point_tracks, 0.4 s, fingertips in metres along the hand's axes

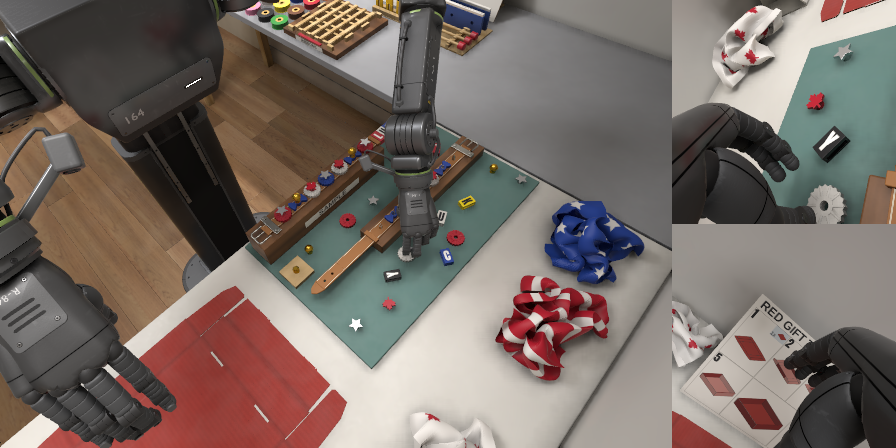R -168 111 333, 9 55 83, 67 59 -46, 81, tips 13 -10 103, 18 89 104, 3 89 105, -11 90 102, -24 88 86. L 134 32 755, 10 55 83, -8 -83 56, 28, tips 13 -19 105, 20 -59 105, 5 -59 105, -8 -34 56, -18 -33 50. Base. Camera 723, -9 -55 -83
0: (25.6, 301.6, 0.233)
1: (106.2, 315.9, 0.356)
2: (159.8, 406.6, 0.310)
3 thumb: (0.013, -0.010, 0.103)
4 index: (0.018, 0.089, 0.104)
5 middle: (0.003, 0.089, 0.105)
6 ring: (-0.011, 0.090, 0.102)
7 little: (-0.024, 0.088, 0.086)
10: (410.7, 202.0, 0.656)
11: (404.6, 229.4, 0.768)
12: (409.1, 251.0, 0.742)
13 thumb: (0.013, -0.019, 0.105)
14 index: (0.020, -0.059, 0.105)
15 middle: (0.005, -0.059, 0.105)
16 ring: (-0.008, -0.034, 0.056)
17 little: (-0.018, -0.033, 0.050)
base: (0.000, 0.000, 0.000)

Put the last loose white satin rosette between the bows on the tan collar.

0: (26.0, 301.2, 0.233)
1: (106.4, 315.8, 0.356)
2: (160.0, 406.4, 0.310)
10: (409.7, 214.0, 0.686)
11: (403.2, 235.1, 0.803)
12: (409.1, 263.6, 0.768)
13 thumb: (0.013, -0.011, 0.105)
14 index: (0.020, -0.068, 0.105)
15 middle: (0.005, -0.067, 0.105)
17 little: (-0.017, -0.033, 0.050)
